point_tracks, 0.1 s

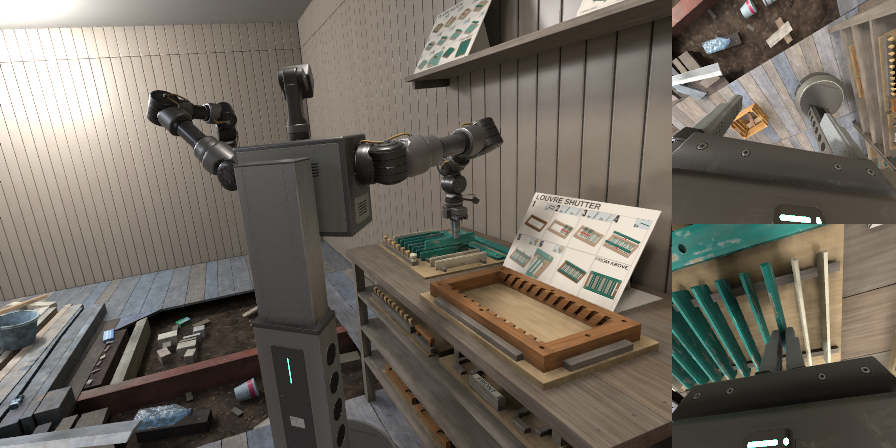R 477 45 1515, 11 96 24, 25 21 -94, 7. L -429 -176 1602, 11 97 24, 91 0 -41, 110. Base. Camera 560, -11 -97 -24
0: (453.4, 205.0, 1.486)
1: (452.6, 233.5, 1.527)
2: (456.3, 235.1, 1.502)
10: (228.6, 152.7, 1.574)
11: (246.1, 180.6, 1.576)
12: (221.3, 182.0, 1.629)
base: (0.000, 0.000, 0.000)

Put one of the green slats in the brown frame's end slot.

0: (458.4, 204.5, 1.445)
1: (457.4, 233.8, 1.485)
2: (460.3, 235.1, 1.466)
10: (228.7, 152.6, 1.574)
11: (246.2, 180.5, 1.575)
12: (221.4, 182.0, 1.628)
